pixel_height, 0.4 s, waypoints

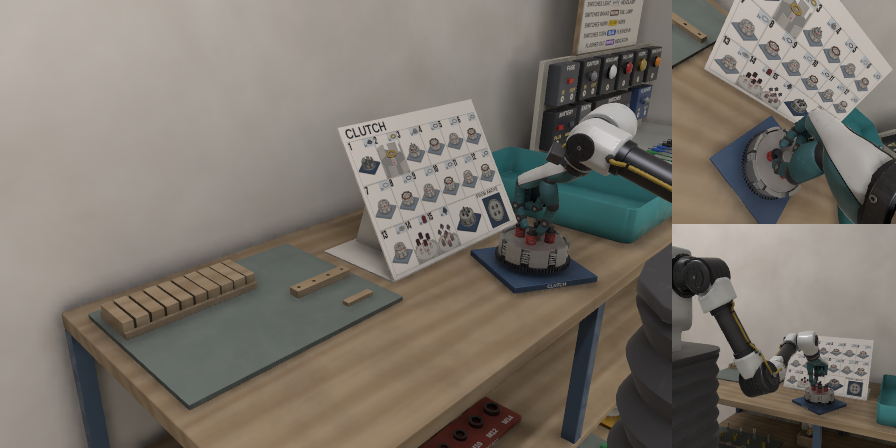R 358 412 1019, 1 100 1, -59 0 81, 10, tips 15 29 124, 15 64 125, 6 44 72, -10 40 63, -22 40 56. Base. Camera 512, 0 37 93, 100 1 0

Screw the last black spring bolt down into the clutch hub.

R531224100499403501499t499501500i500500500m501500502r500500502l500500503 B500500500
